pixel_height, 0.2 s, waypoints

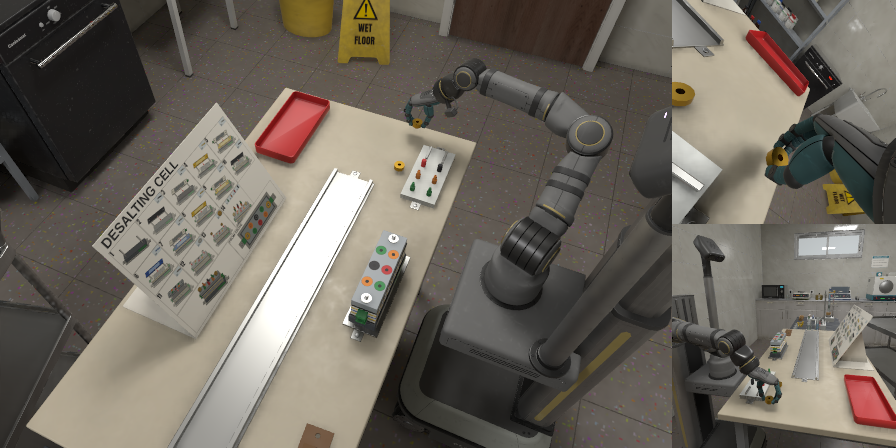R 220 983 1076, 0 100 1, -89 0 46, 21, tips 13 22 104, 20 55 105, 5 56 105. Base. Camera 1033, 0 80 60, 100 0 0

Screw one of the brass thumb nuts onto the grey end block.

R419108110500482500485t501511498i499495499m500495498 B500500500
